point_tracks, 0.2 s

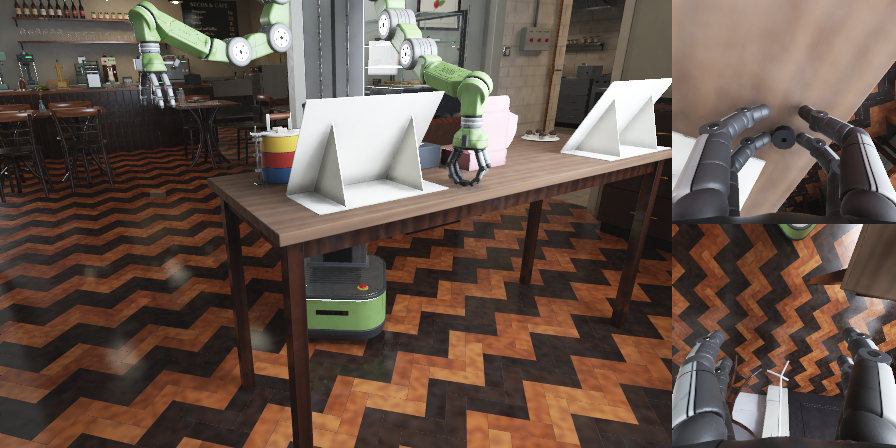R -582 -396 1424, 2 94 34, 67 24 -70, 126, tips 18 -74 147, 18 74 147, -18 74 147, -18 -74 147. L 383 -131 1277, 2 94 34, 80 19 -56, 30, tips 18 23 146, 18 -23 146, -18 -23 146, -18 23 146. Base. Camera 1160, -2 -94 -34
0: (150.9, 62.7, 1.383)
1: (148.4, 100.8, 1.475)
2: (165.8, 102.9, 1.373)
3: (0.018, -0.074, 0.147)
4: (0.018, 0.074, 0.147)
5: (-0.018, 0.074, 0.147)
6: (-0.018, -0.074, 0.147)
10: (469.5, 137.0, 1.236)
11: (474.4, 179.5, 1.262)
12: (457.7, 177.2, 1.291)
13: (0.018, 0.023, 0.146)
14: (0.018, -0.023, 0.146)
15: (-0.018, -0.023, 0.146)
16: (-0.018, 0.023, 0.146)
base: (0.000, 0.000, 0.000)

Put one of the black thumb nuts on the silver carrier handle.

0: (150.9, 62.7, 1.384)
1: (148.5, 100.8, 1.476)
2: (165.8, 102.9, 1.373)
10: (469.6, 137.0, 1.236)
11: (473.5, 179.3, 1.264)
12: (458.6, 177.3, 1.289)
13: (0.018, 0.019, 0.146)
14: (0.018, -0.019, 0.146)
15: (-0.018, -0.019, 0.146)
16: (-0.018, 0.019, 0.146)
